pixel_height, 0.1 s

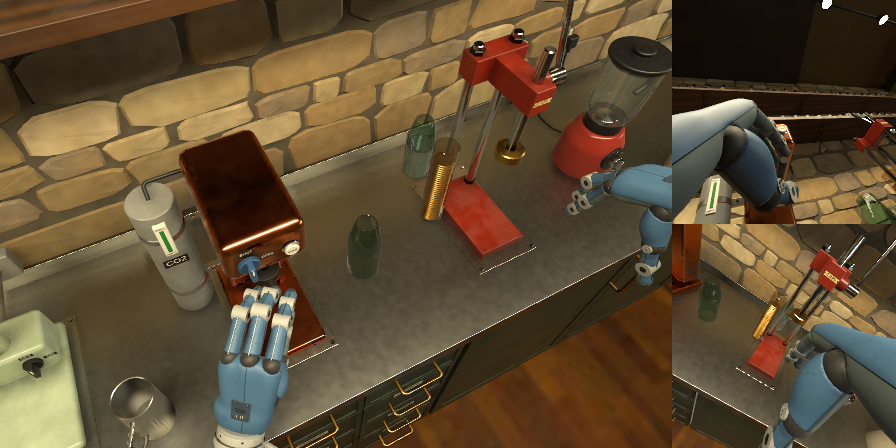R 531 777 532, 0 100 0, -45 0 89, 154, tips 26 -17 196, 37 167 198, 7 168 200, -22 168 194. L -96 817 401, 23 -1 97, 0 100 1, 50, tips 27 -37 198, 37 -113 200, 7 -113 200, -22 -113 194. Camera 1048, 0 81 59, 100 0 0

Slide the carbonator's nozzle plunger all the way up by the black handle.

R608238271500500500500t500500500 L284309229499500500499t500500500i500500500m500500500
